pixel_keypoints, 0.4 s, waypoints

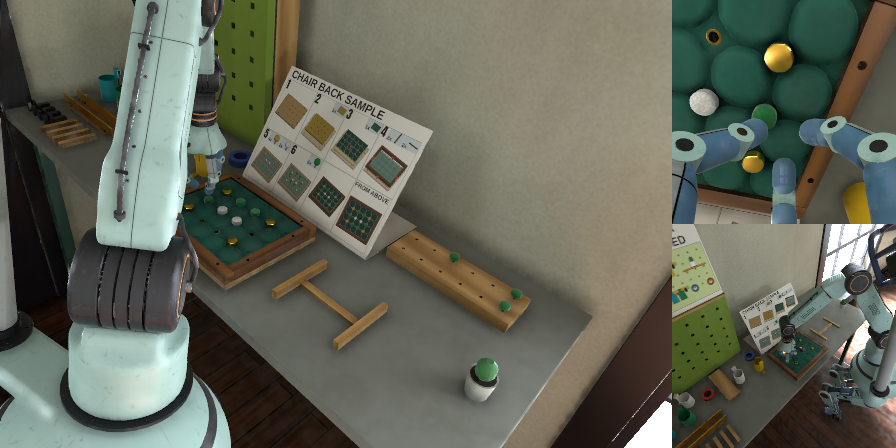R -290 -90 1094, -11 80 58, -53 -55 65, 27, tips 0 -22 147, 19 11 147, -18 11 146. Base. Camera 678, 12 -80 -59

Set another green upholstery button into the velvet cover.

R425383441428468443419448448t500501500i501500500m500500500 B500500500
